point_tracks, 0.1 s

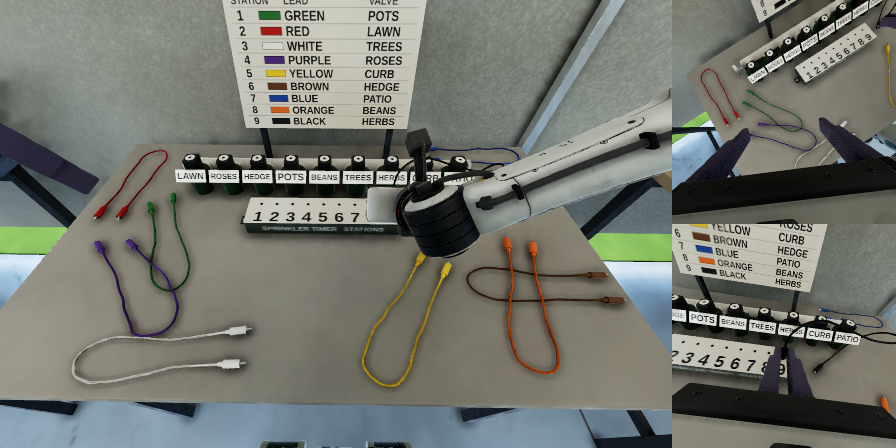R 113 -59 535, 2 -22 98, 100 2 -1, 11. L -367 -75 347, 15 37 92, 90 33 -28, 128. Base. Head 0 50. Camera 495, 0 -64 -76
0: (407.3, 201.3, 0.418)
1: (384.6, 192.6, 0.536)
2: (400.6, 192.8, 0.535)
10: (-108.6, 85.5, 0.237)
11: (83.2, 181.2, 0.326)
12: (12.7, 149.3, 0.368)
base: (0.000, 0.000, 0.000)
head: (0.002, 0.870)

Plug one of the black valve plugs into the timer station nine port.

0: (402.9, 210.9, 0.453)
1: (384.8, 200.3, 0.570)
2: (394.4, 200.4, 0.570)
10: (-108.4, 85.8, 0.237)
11: (83.3, 181.3, 0.326)
12: (12.9, 149.4, 0.368)
head: (0.005, 0.868)
